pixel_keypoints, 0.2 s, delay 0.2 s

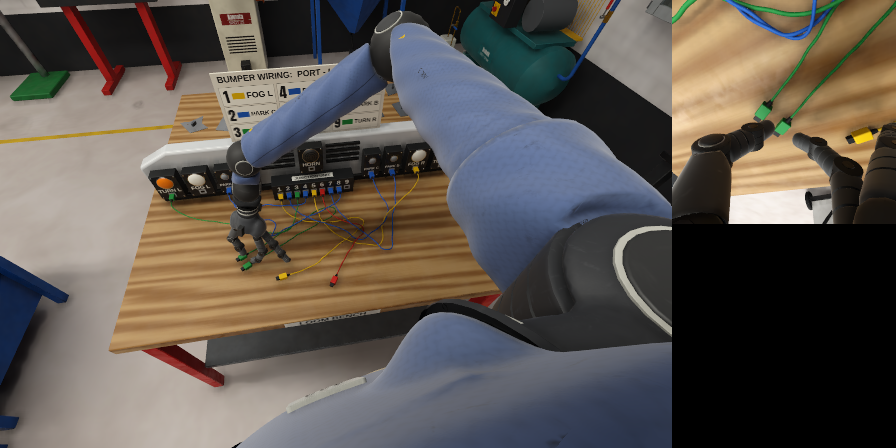R -285 96 979, -16 73 66, 95 31 -11, 75, tips 0 -24 177, 15 125 156, -15 23 178. Base. Head -30 53. Camera 1751, 0 -60 -80

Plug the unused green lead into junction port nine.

R418506519405537518433551518t500500500i500503497m500500501 B500500500
